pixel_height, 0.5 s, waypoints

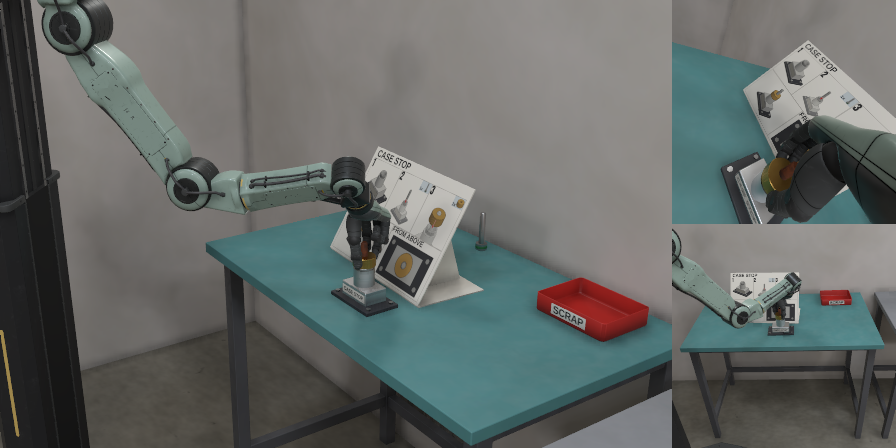R 62 793 1886, 1 100 0, 44 0 90, 45, tips 20 22 149, 31 87 150, 8 86 150, -13 52 67. Base. Camera 907, 0 35 94, 100 1 0

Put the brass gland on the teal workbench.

R363245140500477501485t502524495i499488498m500488496r500500500 B500500500
